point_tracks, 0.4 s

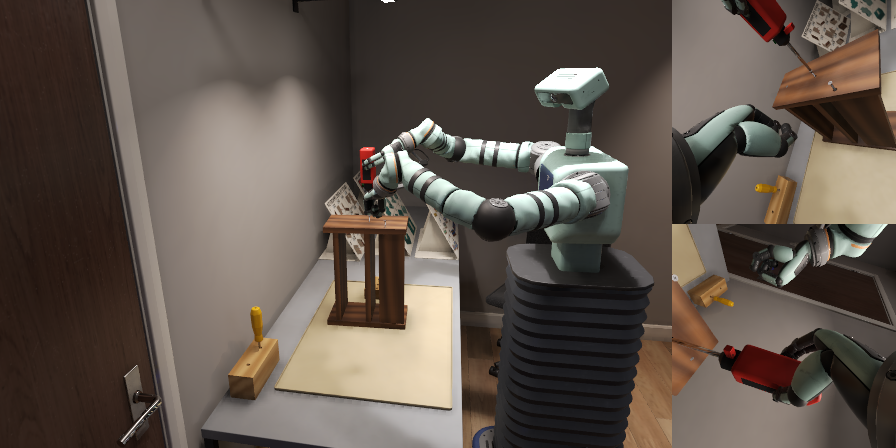R 105 -180 1494, -76 40 51, -48 18 -86, 34, tips 0 16 103, 17 61 105, 4 65 105. L 106 -6 1358, 0 94 34, 62 27 -74, 0, tips 29 -54 86, 17 -35 53, 5 -33 53. Base. Camera 821, -4 -95 -31
0: (401.4, 146.0, 1.433)
1: (372.6, 164.0, 1.517)
2: (365.3, 165.3, 1.470)
3: (0.000, 0.016, 0.103)
4: (0.017, 0.061, 0.105)
5: (0.004, 0.065, 0.105)
10: (373.9, 179.3, 1.317)
11: (375.3, 221.7, 1.351)
12: (370.5, 219.9, 1.365)
13: (0.029, -0.054, 0.086)
14: (0.017, -0.035, 0.053)
15: (0.005, -0.033, 0.053)
base: (0.000, 0.000, 0.000)

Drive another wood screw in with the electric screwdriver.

0: (399.5, 149.8, 1.438)
1: (370.5, 167.8, 1.517)
2: (365.0, 169.1, 1.484)
3: (0.019, 0.068, 0.072)
4: (0.016, 0.021, 0.085)
5: (0.004, 0.042, 0.097)
10: (373.1, 179.5, 1.318)
11: (374.5, 221.9, 1.352)
12: (369.7, 220.0, 1.366)
14: (0.017, -0.035, 0.054)
15: (0.005, -0.034, 0.053)
